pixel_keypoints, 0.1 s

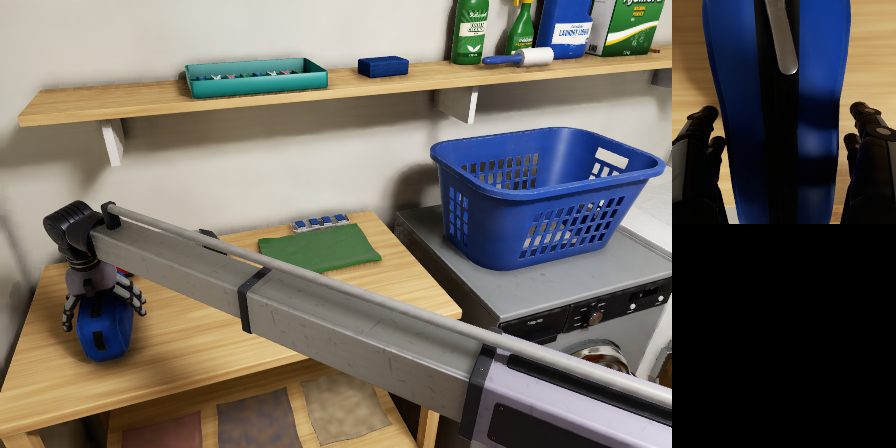R -507 195 1009, -5 79 61, 94 -17 29, 126, tips 18 -74 147, 18 74 147, -18 74 147, -18 -74 147. Camera 734, 0 -87 -49

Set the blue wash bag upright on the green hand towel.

R256570505234643501306621501t500501500i500500500m500500500r500500500
